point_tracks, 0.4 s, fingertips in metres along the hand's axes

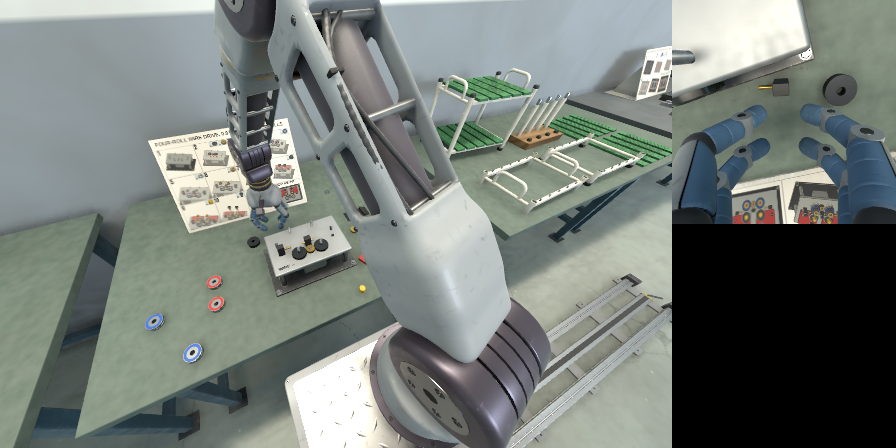R -203 -7 716, 0 67 75, -99 10 -9, 30, tips 19 -23 147, 18 23 147, -18 23 146, -18 -23 146. Base. Head -24 48. Camera 593, 0 -67 -74
0: (262.5, 192.0, 0.626)
1: (279.5, 220.1, 0.718)
2: (263.4, 221.7, 0.714)
3 thumb: (0.019, -0.023, 0.147)
4 index: (0.018, 0.023, 0.147)
5 middle: (-0.018, 0.023, 0.146)
6 ring: (-0.018, -0.023, 0.146)
base: (0.000, 0.000, 0.000)
head: (-0.420, 0.836)

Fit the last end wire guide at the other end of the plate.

0: (262.5, 193.3, 0.625)
1: (279.5, 221.2, 0.717)
2: (263.4, 222.9, 0.712)
3 thumb: (0.019, -0.024, 0.147)
6 ring: (-0.018, -0.023, 0.147)
head: (-0.423, 0.836)
